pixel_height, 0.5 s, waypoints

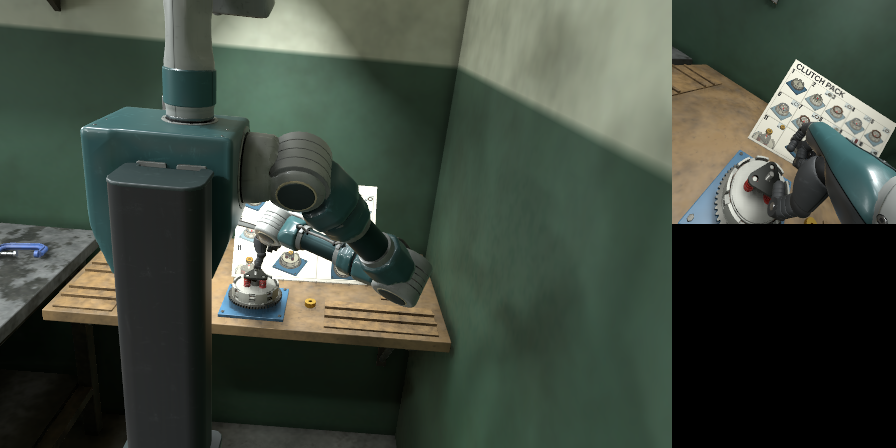R -151 621 1232, -17 96 23, -5 -25 97, 29, tips 16 17 107, 16 77 107, 6 44 74, -10 40 65, -22 39 59. Base. Camera 757, 3 38 92, 100 -9 0

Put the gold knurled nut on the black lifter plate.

R255250160540502509501t499501500i500500500m500500499r500500500l501500500 B500500500
